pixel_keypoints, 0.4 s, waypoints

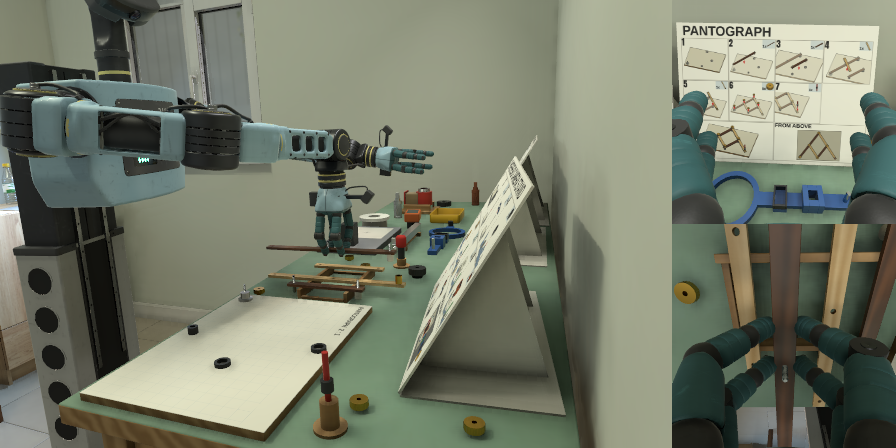R 0 52 1051, 6 98 20, -38 21 -90, 12, tips 19 -13 130, 19 15 131, -19 14 131, -19 -13 131. L 244 -170 1331, 94 14 -32, -35 20 -92, 112, tips 19 66 131, 19 -66 131, -19 -66 131, -19 66 131. Base. Camera 326, -5 -98 -20

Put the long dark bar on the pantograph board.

R470466360478557358470561369t500517492i500472484m500472484r500527485 L545400500
